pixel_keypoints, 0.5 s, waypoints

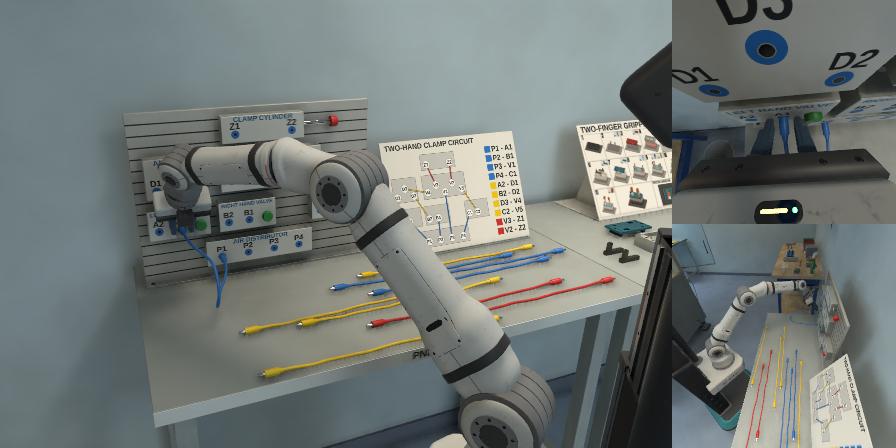R -340 7 1214, -23 51 83, 93 -14 34, 27. Base. Camera 606, 0 -93 -37

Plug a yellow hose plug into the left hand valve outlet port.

R377444468355503454375495464 B500500500
